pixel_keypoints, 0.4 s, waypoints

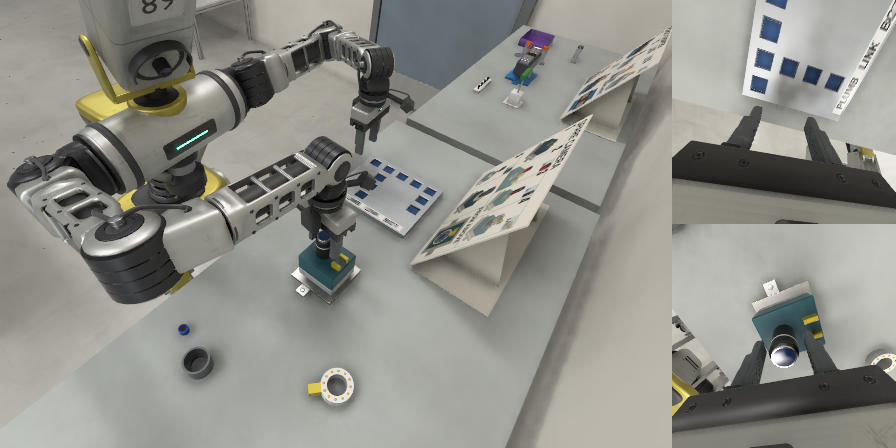R -24 37 701, -5 64 77, 69 58 -44, 51. L 79 -211 915, -5 65 76, -57 61 -55, 58. Base. Camera 665, 5 -64 -76

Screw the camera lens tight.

R489463500477511498498540502 L535315500
